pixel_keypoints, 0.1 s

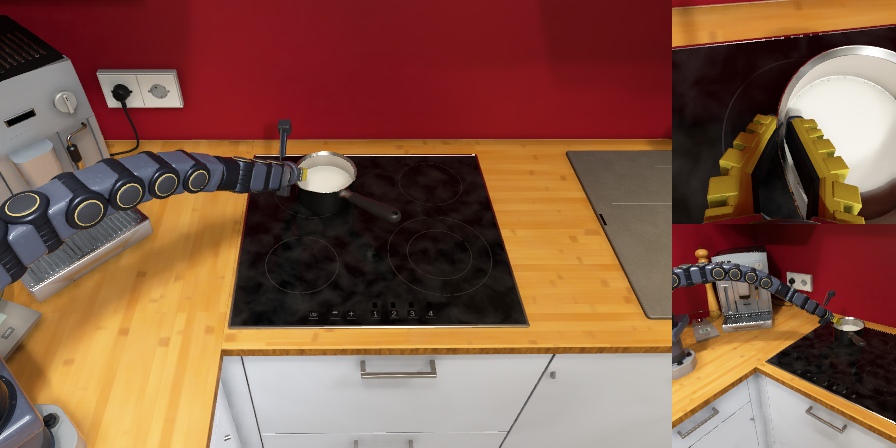R -87 -114 1161, 19 -13 97, 97 18 -17, 0. Camera 823, 1 -69 -72

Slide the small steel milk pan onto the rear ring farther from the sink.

R435419511447415510456417510
